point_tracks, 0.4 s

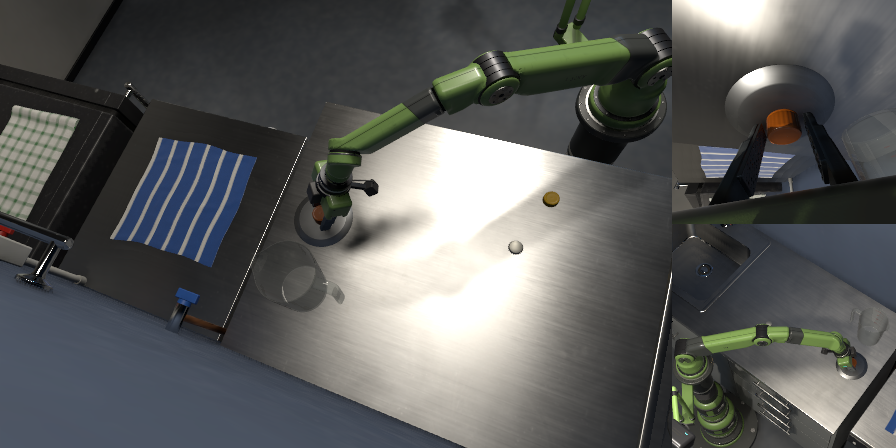R -33 -18 1058, -21 46 86, 30 87 -39, 49. Camera 977, -19 -35 -92
0: (330.9, 186.3, 0.954)
1: (315.5, 201.6, 1.071)
2: (324.6, 228.7, 1.045)

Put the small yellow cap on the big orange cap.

0: (329.9, 181.6, 0.935)
1: (314.4, 197.8, 1.052)
2: (323.5, 225.3, 1.025)
